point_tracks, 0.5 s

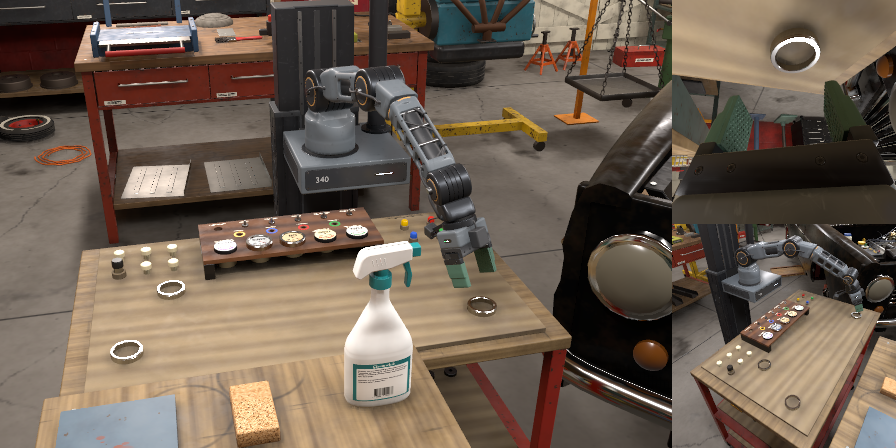R 278 100 1458, 29 95 14, 72 -31 62, 76. Base. Camera 845, 0 -89 -45
0: (457.1, 216.3, 1.441)
1: (458.5, 281.5, 1.427)
2: (487.1, 264.5, 1.488)
base: (0.000, 0.000, 0.000)

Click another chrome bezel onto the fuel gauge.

0: (467.7, 231.0, 1.448)
1: (467.9, 296.0, 1.432)
2: (498.6, 279.8, 1.488)
